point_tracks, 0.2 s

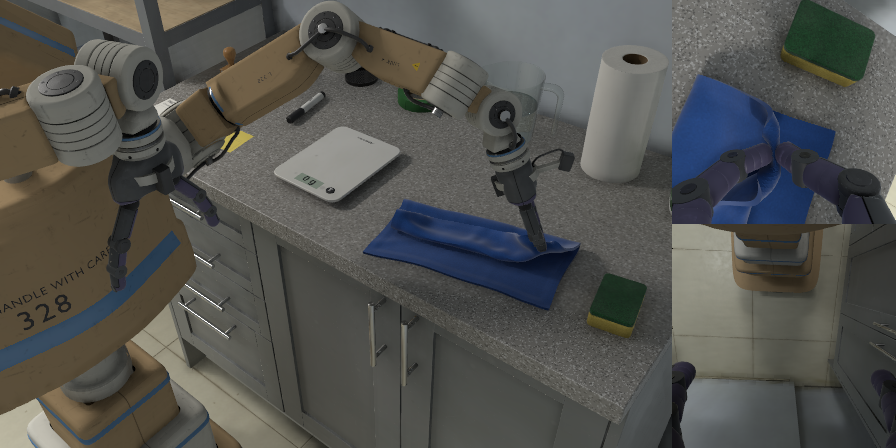R -209 28 862, 5 77 64, 65 -51 56, 126, tips 0 -74 146, 0 74 147. L 322 30 1097, 41 83 39, -16 48 -86, 0, tips 0 1 145, 0 -16 145. Camera 1726, -6 -77 -64
0: (144.1, 166.4, 0.786)
1: (117.5, 278.5, 0.822)
2: (210.7, 216.0, 0.903)
3: (0.000, -0.074, 0.146)
4: (0.000, 0.074, 0.147)
10: (515.9, 177.2, 1.051)
11: (540.0, 245.4, 1.088)
12: (538.7, 238.8, 1.106)
13: (0.000, 0.001, 0.145)
14: (0.000, -0.016, 0.145)

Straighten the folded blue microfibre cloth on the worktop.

0: (144.1, 166.0, 0.786)
1: (117.5, 278.2, 0.822)
2: (210.7, 215.8, 0.904)
10: (514.6, 191.9, 1.052)
11: (539.0, 259.3, 1.089)
12: (537.0, 252.9, 1.107)
13: (0.000, -0.026, 0.125)
14: (0.000, 0.026, 0.118)
